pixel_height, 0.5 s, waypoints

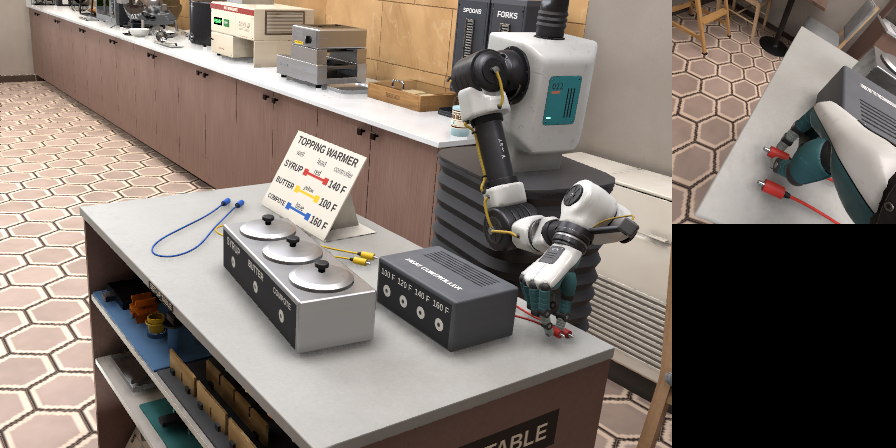R 397 570 1161, 11 98 -18, -86 0 -52, 2, tips 15 33 125, 16 57 126, 6 45 64, -10 41 57, -22 41 52. Base. Camera 600, 2 33 94, 100 -5 0

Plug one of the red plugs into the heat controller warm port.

R565323058499484500498t502515495i503484494m500500499r500501499l500500499 B500500500
